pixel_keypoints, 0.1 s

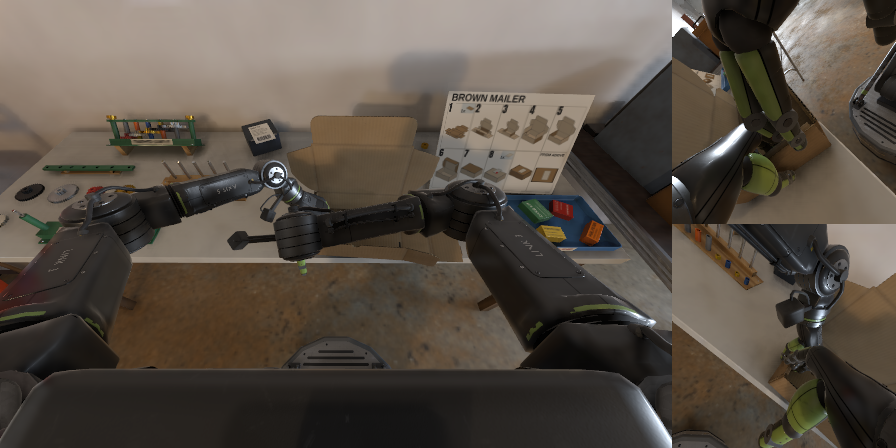R -79 62 560, 1 63 78, -8 -77 63, 96, tips 15 -12 123, 21 105 124, 4 105 125, -13 107 122, -28 103 103. L -65 17 691, -5 56 82, -99 -12 2, 4, tips 14 -35 125, 23 -54 121, 4 -54 118, -14 -53 116, -29 -74 109. Base. Head 0 55. Camera 1297, 0 -58 -82

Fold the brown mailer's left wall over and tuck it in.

R462491537469571517469515525t500500500i499501500m500513500r500500500l500501499 L477471507475508505480510505t501478492i499506497m500508496r501505498l502499500 B500500500 E500500
